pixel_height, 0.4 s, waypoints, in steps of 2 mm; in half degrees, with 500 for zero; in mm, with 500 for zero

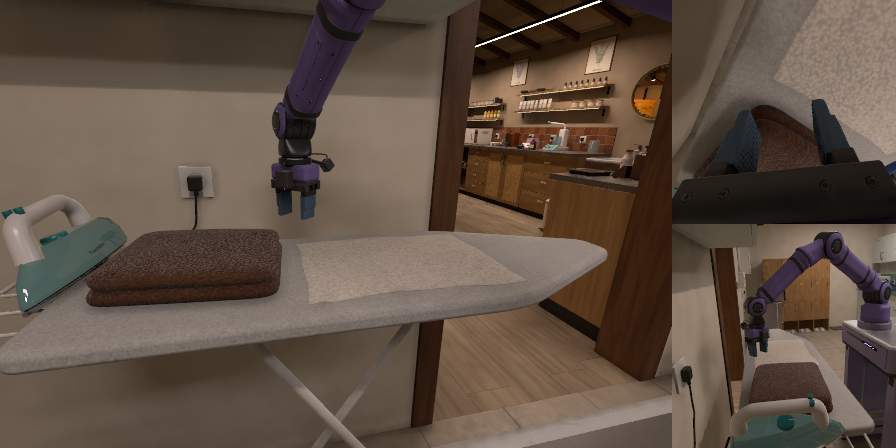R -87 178 717, 0 100 0, 85 0 -52, 52. Camera 1144, 0 28 96, 100 -1 0

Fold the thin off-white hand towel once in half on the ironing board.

R296214478500501500475
